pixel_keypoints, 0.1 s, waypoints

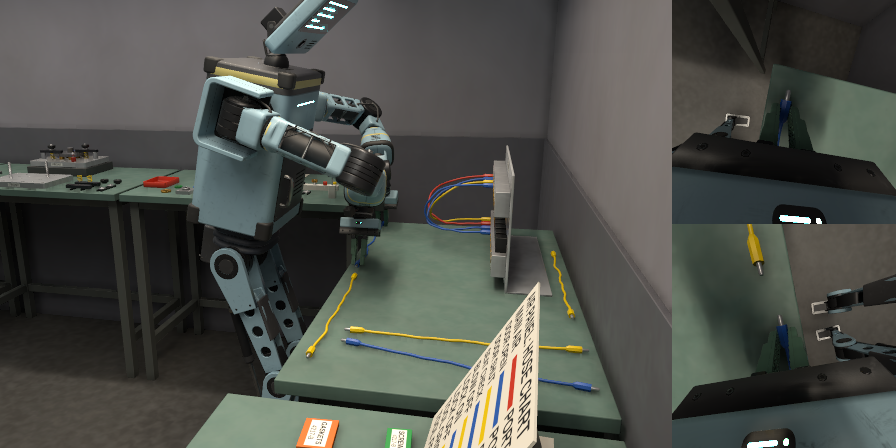R 63 105 1762, -7 99 -7, -97 -5 22, 13. L 163 -6 2168, 9 81 58, 97 5 -23, 13. Base. Camera 577, -1 -97 -26

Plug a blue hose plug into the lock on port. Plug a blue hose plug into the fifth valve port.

R529472495533534497525535492 L547433480553478479548476480 B500500500
